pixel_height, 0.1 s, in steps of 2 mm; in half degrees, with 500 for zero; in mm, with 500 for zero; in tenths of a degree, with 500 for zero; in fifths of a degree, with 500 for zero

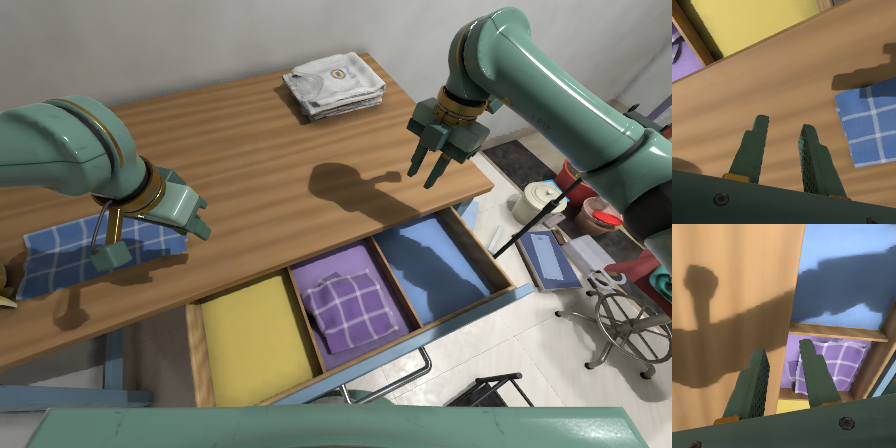R 160 376 350, -16 98 -12, 67 2 -74, 28. L -233 378 233, 4 98 17, -97 0 24, 28. Base. Head 0 57. Camera 1276, 0 84 54, 100 0 0

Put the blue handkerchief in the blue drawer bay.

R429169449503490497500 L185225448501482500500
